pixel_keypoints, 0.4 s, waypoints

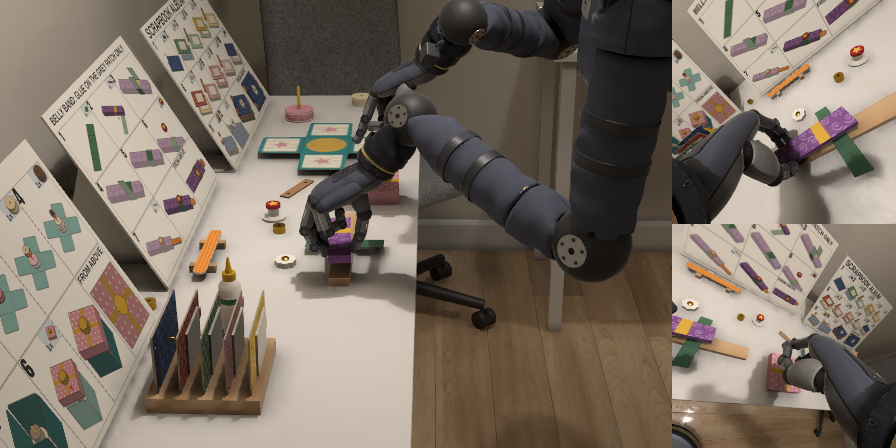R 94 -136 1784, 3 91 41, -92 -14 36, 0, tips 33 78 95, 28 107 124, 5 40 64, -10 37 59, -22 38 54. L 3 30 1614, 3 91 41, 100 -1 -5, 27, tips 16 -24 125, 24 -67 125, 7 -66 125, -10 -43 56, -22 -42 51. Camera 740, -3 -91 -41

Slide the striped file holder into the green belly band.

R558263502564371502553369502t500500500i501503498m500501500r500500500l500500500 L499411502513527502490527502t501485497i499507498m500507497r500500500l500500500
